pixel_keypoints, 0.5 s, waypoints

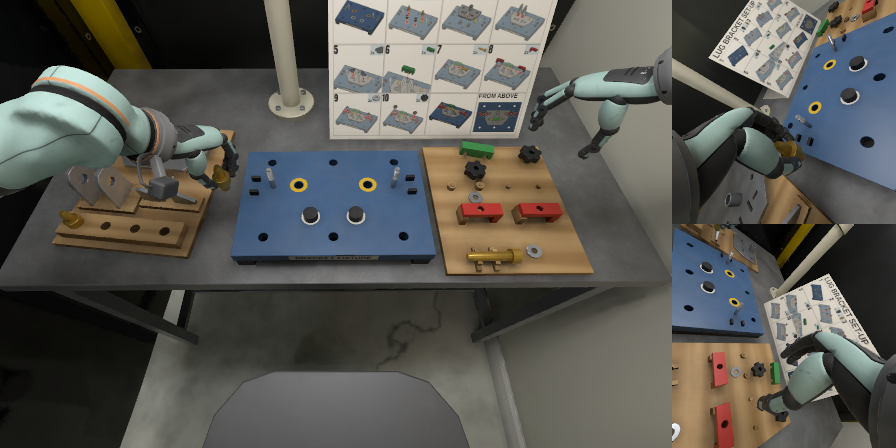R 315 -123 435, 1 50 86, -64 -66 39, 60, tips 13 3 104, 18 76 105, 3 76 105. L -179 -74 481, -1 50 87, -53 73 -43, 20, tips 12 -23 104, 20 -55 106, 5 -56 105. Base. Head 0 50. Camera 509, 0 -50 -87

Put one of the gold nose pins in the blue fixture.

R793244500748392502699348498t500500500i500500500m500500500 L514305565509408557513391545t501490498i499506498m500504498 B500500500
